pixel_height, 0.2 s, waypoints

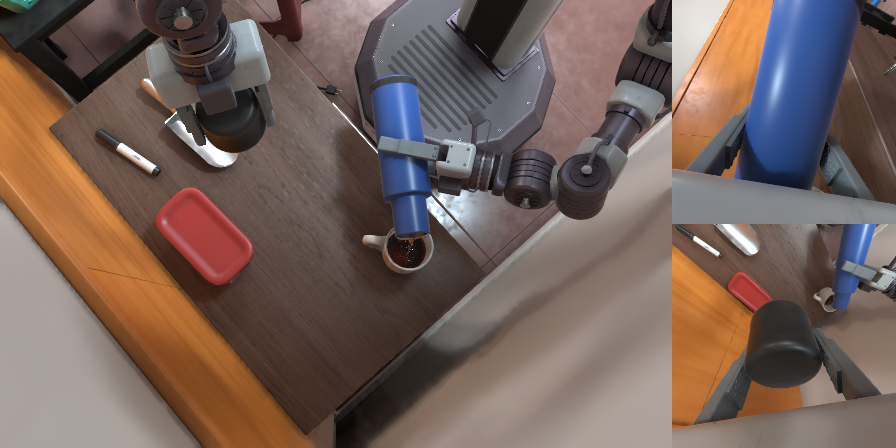R -120 745 225, 8 96 -26, 96 0 28, 71. L 76 1043 272, -95 18 24, 18 98 -4, 72. Camera 1178, 0 99 15, 100 0 0

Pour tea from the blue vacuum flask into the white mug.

R233124434500500500491 L385151137500500500490
